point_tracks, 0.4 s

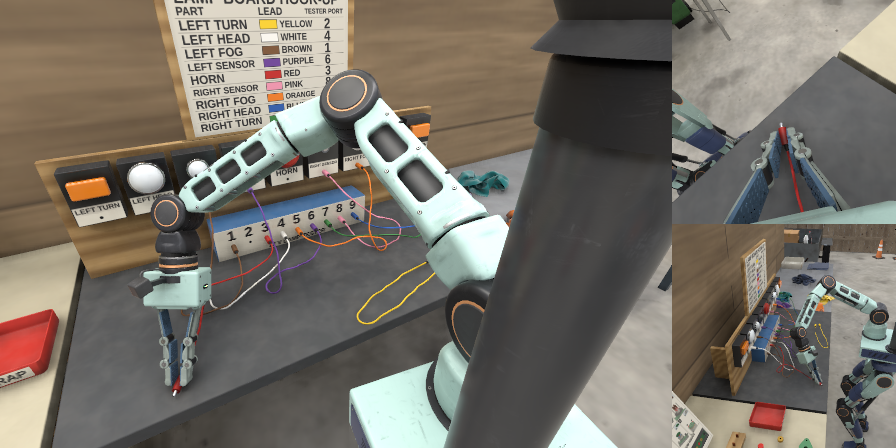R -278 262 600, -1 100 2, -100 -1 3, 13. Base. Camera 558, -1 -86 -52
0: (178.0, 303.1, 0.598)
1: (187.2, 370.6, 0.599)
2: (169.0, 370.2, 0.601)
base: (0.000, 0.000, 0.000)

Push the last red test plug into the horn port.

0: (177.3, 301.0, 0.595)
1: (182.9, 368.8, 0.597)
2: (171.8, 368.5, 0.598)
